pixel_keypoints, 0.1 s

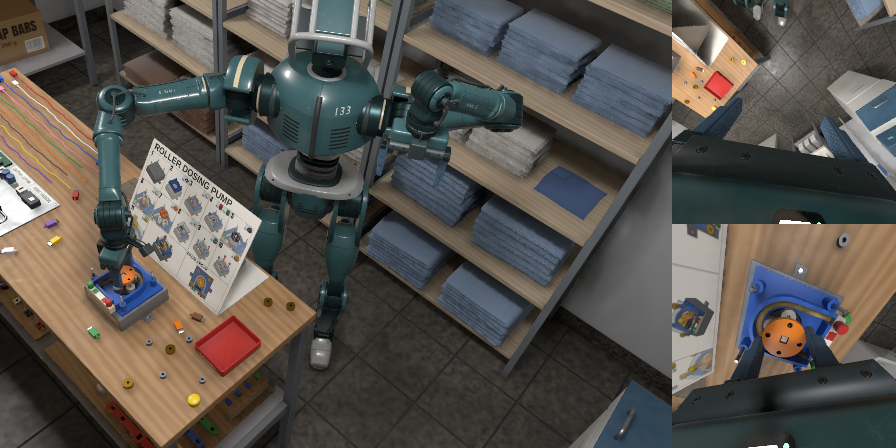R -537 124 1501, -12 69 72, -14 70 -70, 56. L 152 -105 1255, -13 68 72, 98 19 -1, 110. Base. Camera 2206, 12 -68 -72

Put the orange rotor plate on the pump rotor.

R281527503294559501283589505 L584357500 B500500500
